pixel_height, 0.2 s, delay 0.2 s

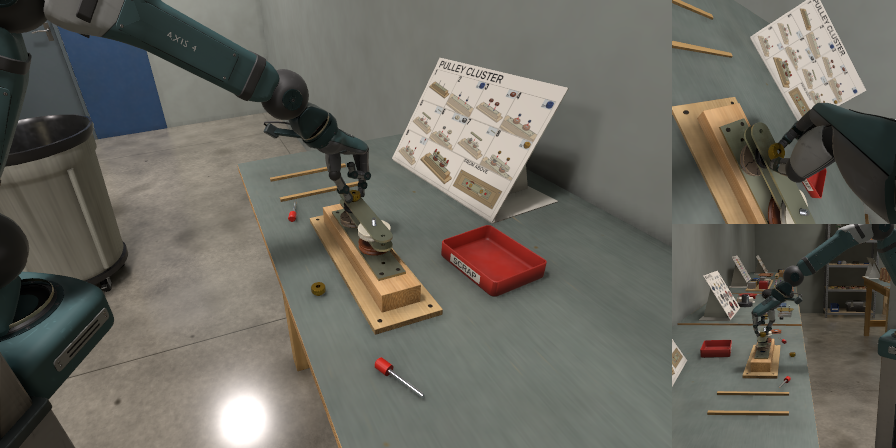R 10 377 745, 11 98 -14, 78 0 63, 8, tips 12 30 123, 15 62 126, 7 45 62. Base. Camera 505, -3 51 86, 100 7 0

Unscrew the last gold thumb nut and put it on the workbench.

R353192128500500500492t505533485i508461478m500500500 B500500501
